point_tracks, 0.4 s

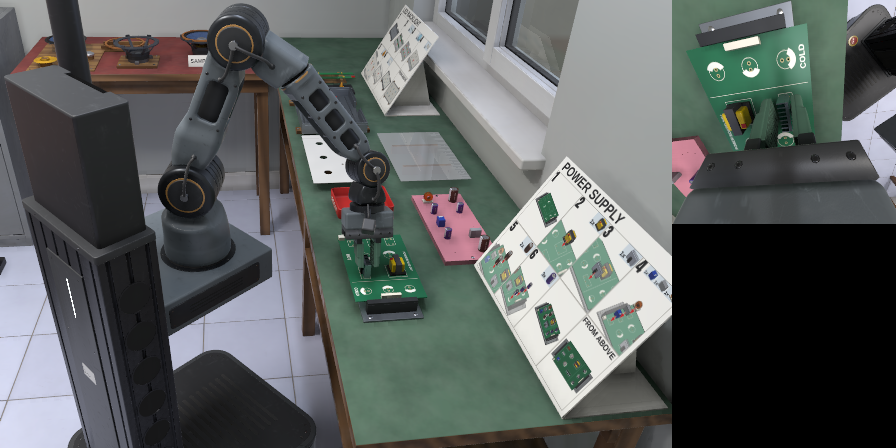R 63 71 1245, 1 97 24, -99 5 -16, 20. Base. Camera 790, 5 -84 -53
0: (366.2, 200.3, 1.215)
1: (375.6, 257.8, 1.248)
2: (356.3, 258.9, 1.242)
base: (0.000, 0.000, 0.000)

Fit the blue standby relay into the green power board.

0: (368.4, 193.3, 1.211)
1: (377.6, 251.2, 1.244)
2: (358.3, 252.3, 1.237)
